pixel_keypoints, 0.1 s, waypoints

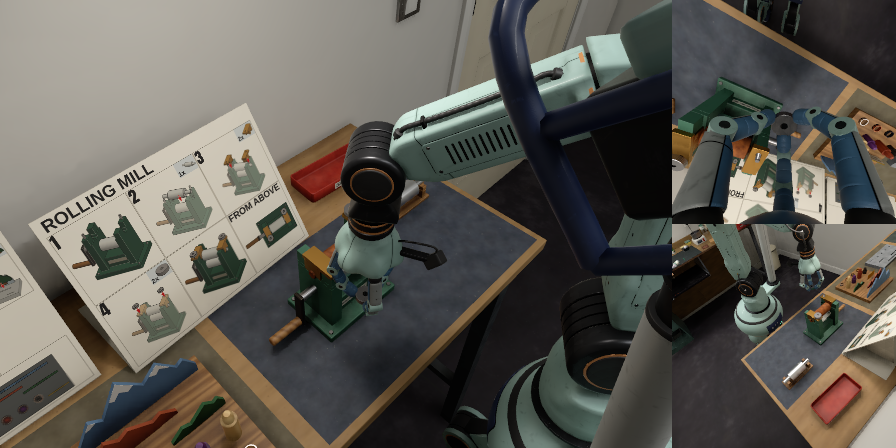R 44 103 781, -1 69 73, -76 47 -45, 24, tips 0 -20 146, 17 10 146, -17 10 146. Base. Camera 820, 0 -69 -73

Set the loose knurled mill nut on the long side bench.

R534539519539612508520617526t500512495i485490491m514492492 B499500500
